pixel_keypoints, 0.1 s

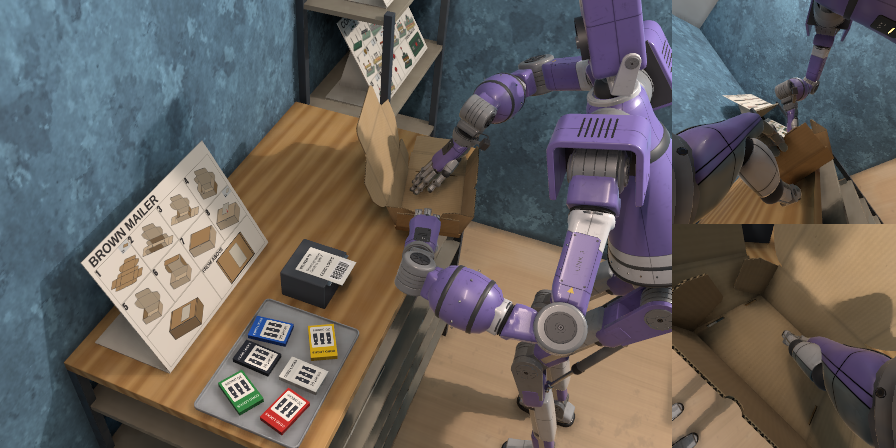R 307 -97 1894, 33 70 63, -95 23 23, 30, tips 55 104 74, 27 144 97, 4 153 102, -18 145 97. L 210 34 1641, 12 19 98, -16 97 -17, 54, tips 15 -13 125, 21 -81 125, 4 -82 125, -13 -82 122. Base. Camera 2067, 0 -73 -68

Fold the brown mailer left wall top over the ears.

R604398507625446505612452504t500500500i499500500m501478519r500500500 L593492506590534505595482506t500500500i500500500m500500500r500500500 B500500500
